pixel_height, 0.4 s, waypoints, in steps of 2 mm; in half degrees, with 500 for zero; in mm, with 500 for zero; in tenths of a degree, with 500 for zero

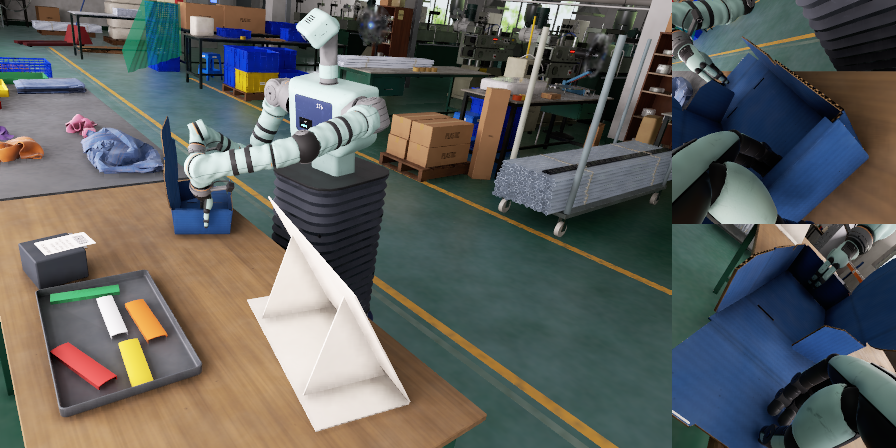R -442 647 1696, -1 100 1, 8 1 -100, 9, tips 13 28 105, 18 50 105, 4 50 105. L -327 623 1337, 4 99 -16, 26 -17 -95, 41, tips 12 -12 104, 18 -66 105, 4 -66 106. Base. Camera 1462, 4 40 91, 100 -10 0

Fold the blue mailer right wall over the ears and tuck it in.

R197186404500500500511t501490502i499500500 L206208440500500500501t500500500i500499500m500500500 B500500500
